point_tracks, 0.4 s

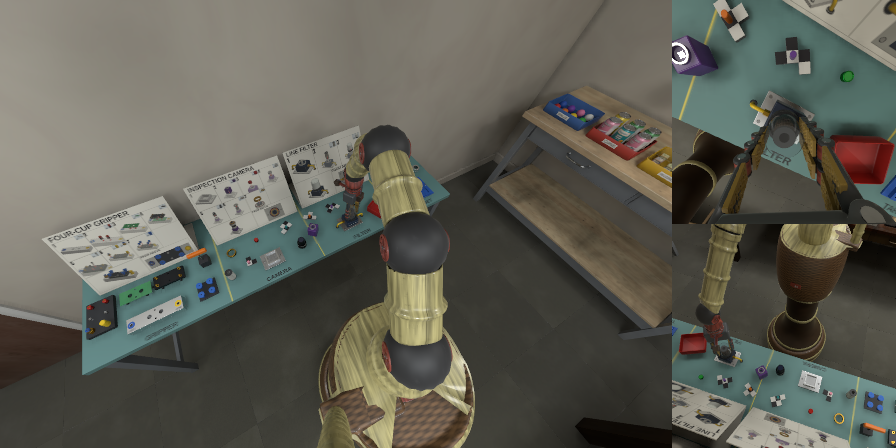R 73 -56 1195, 0 53 85, 51 -73 45, 49. Camera 1062, 0 -54 -84
0: (351.5, 195.9, 1.093)
1: (346.5, 216.5, 1.180)
2: (353.5, 206.3, 1.211)

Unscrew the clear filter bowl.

0: (351.5, 195.9, 1.093)
1: (352.4, 216.2, 1.180)
2: (347.7, 206.7, 1.210)
